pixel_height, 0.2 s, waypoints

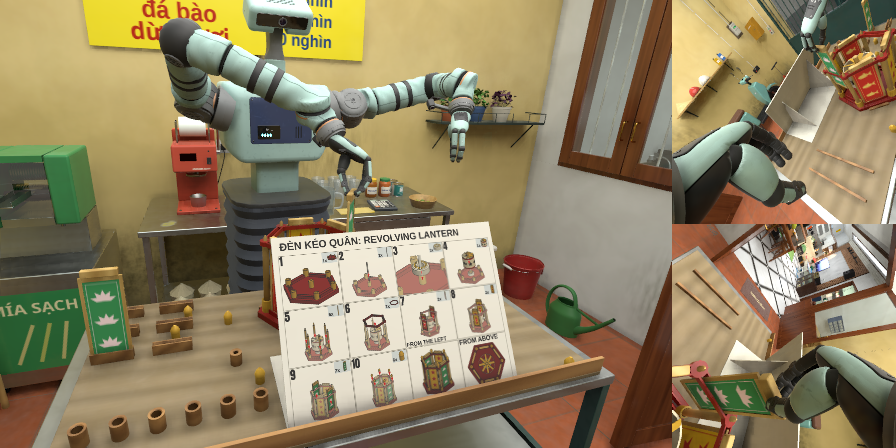R 43 204 799, -4 91 -41, 98 -3 -17, 7, tips 13 28 104, 17 47 105, 3 47 106. L 312 161 1030, 0 100 0, 12 0 99, 29, tips 12 -19 104, 17 -60 106, 3 -60 105. Base. Camera 510, 1 33 94, 100 -3 0

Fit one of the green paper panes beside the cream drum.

R352192301500500500493t501512496i500492497m500495498 L453155350500500500499t500500500i500500500m500501500
